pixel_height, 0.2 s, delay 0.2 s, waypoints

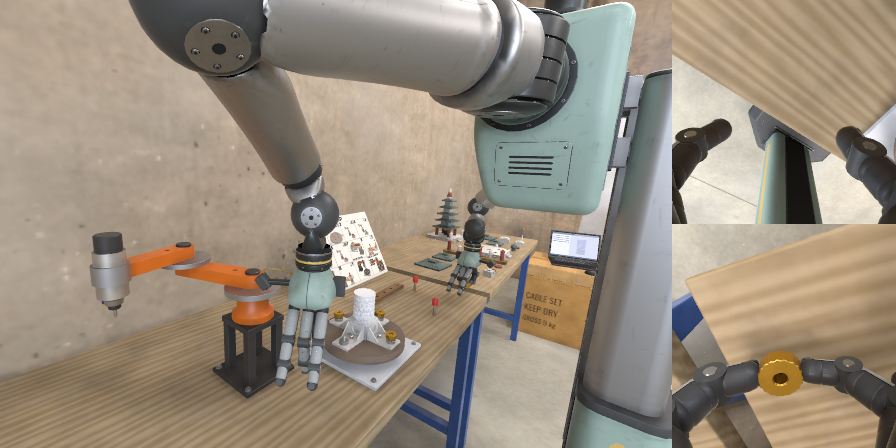R 521 458 1164, -4 100 -3, -78 -5 -62, 22, tips 0 -23 129, 23 90 139, 0 17 130, -23 85 141. L -30 316 499, 0 100 0, 14 0 99, 74, tips 0 47 145, 23 -101 131, 0 -45 146, -23 -101 131. Base. Camera 496, 1 19 98, 100 -4 0

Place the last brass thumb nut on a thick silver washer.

R464278078500508500485t500503499i500495503m500495498r500497502 L311347180500500500501t500500500i500498498m500501500r500498498 B500500500
